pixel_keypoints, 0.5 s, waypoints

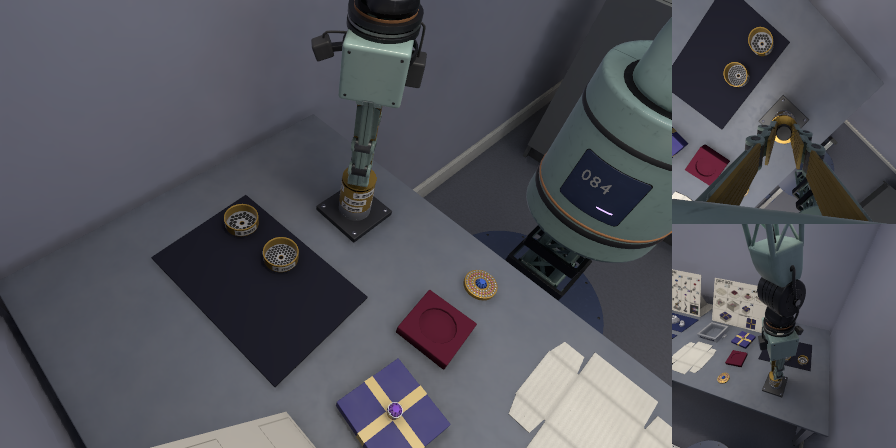R 42 -97 737, -7 61 79, 20 -77 61, 28. Camera 1422, 7 -61 -79

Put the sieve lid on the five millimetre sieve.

R534322501516420508532403494
